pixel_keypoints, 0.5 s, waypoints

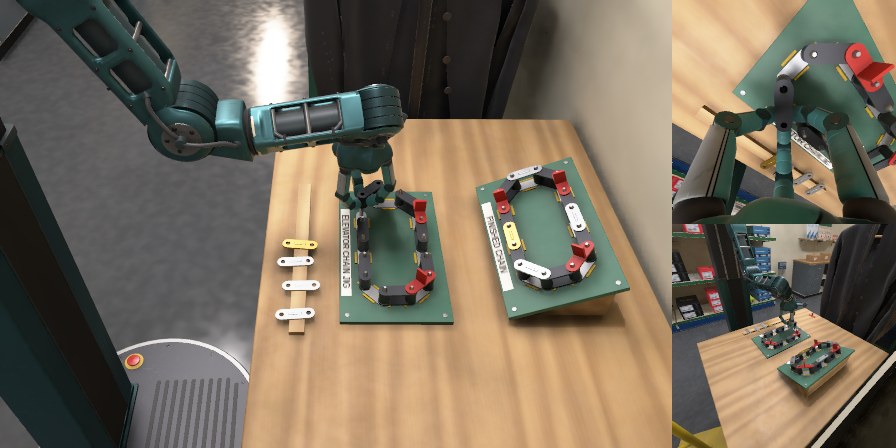R 46 -46 1038, 3 68 73, 27 70 -66, 13, tips 0 -15 151, 13 7 151, -13 7 151. Base. Camera 752, 1 -71 -70

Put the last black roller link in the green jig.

R524389509522461504526473512t500511494i489489493m510490493 B500500500
